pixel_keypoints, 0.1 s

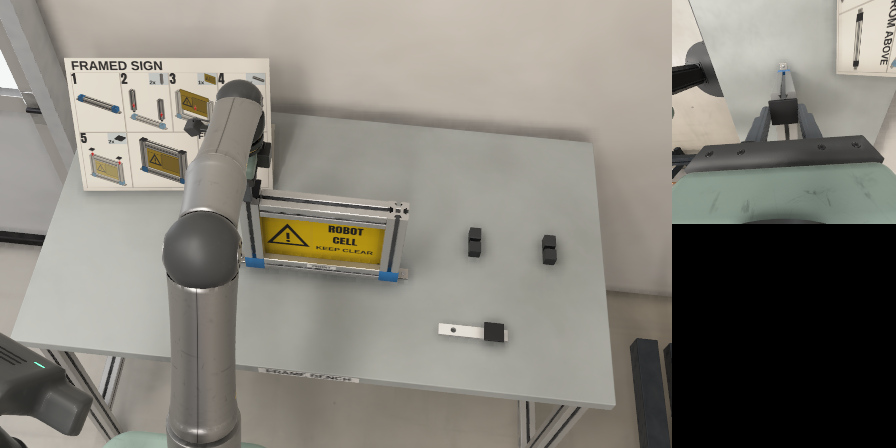R -161 -72 1464, -3 54 84, 10 -84 54, 39. Camera 1475, 2 -54 -84

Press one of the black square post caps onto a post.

R408381501411457502415425499
